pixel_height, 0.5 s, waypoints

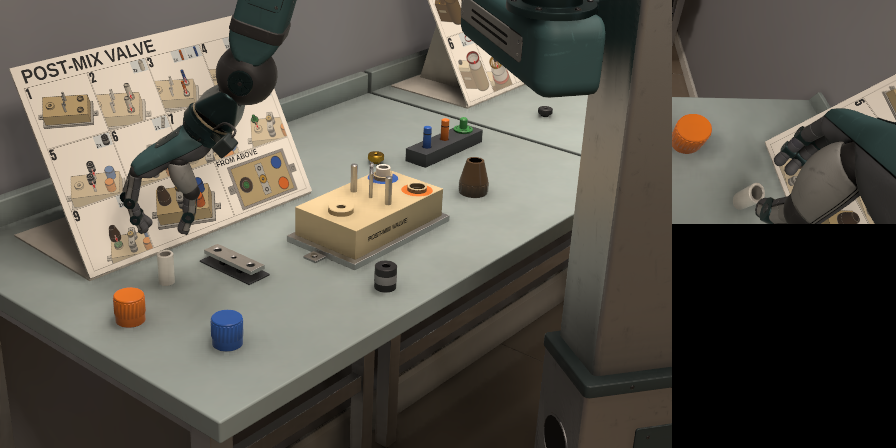R -218 641 1330, 0 100 0, -99 0 15, 38, tips 15 21 124, 21 73 125, 4 73 125. Base. Camera 731, 1 43 90, 100 -1 0

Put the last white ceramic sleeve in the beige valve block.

R163231077500500500493t500505500i500496500m500497500 B500500500
